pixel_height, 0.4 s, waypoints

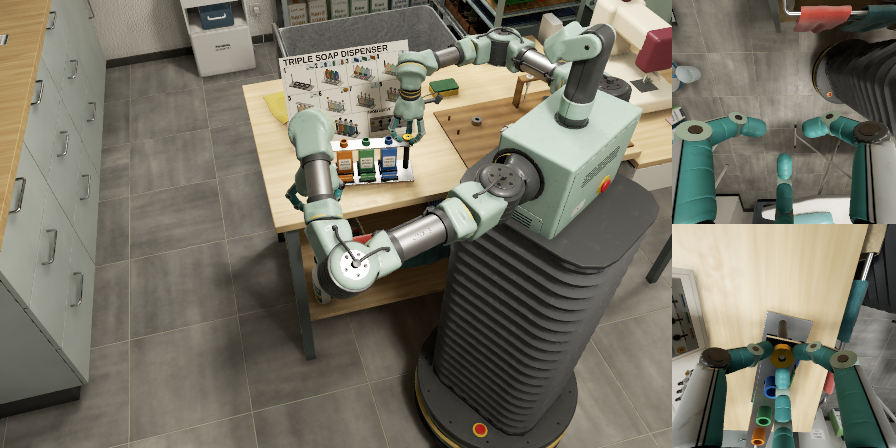R 168 1096 1346, 0 100 0, -23 0 -97, 27, tips 0 -23 144, 15 11 145, -21 10 146. L -76 916 866, 0 100 0, 73 0 68, 44, tips 0 30 132, 26 -15 133, -26 -15 133. Base. Camera 1231, -3 74 67, 100 4 0

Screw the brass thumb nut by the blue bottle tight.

R407136135500380500498t500502499i499499500m500500500 L319213314500500500499t500500500i500500500m500500500 B500500500
